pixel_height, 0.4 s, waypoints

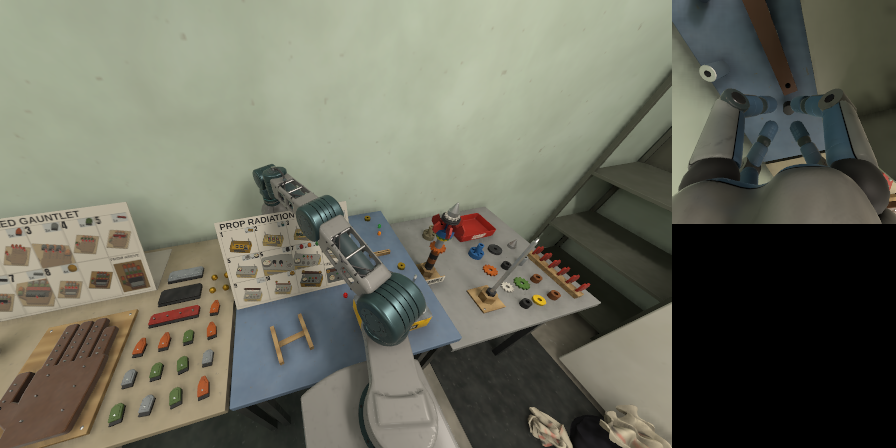R -228 647 649, 0 100 0, -74 0 -67, 33, tips 0 -26 157, 26 0 157, 0 26 157, -25 0 157. Base. Camera 724, 0 68 74, 100 0 0

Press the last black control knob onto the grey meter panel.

R275233072500499500500i500500500m500500500r500500499 B500500500
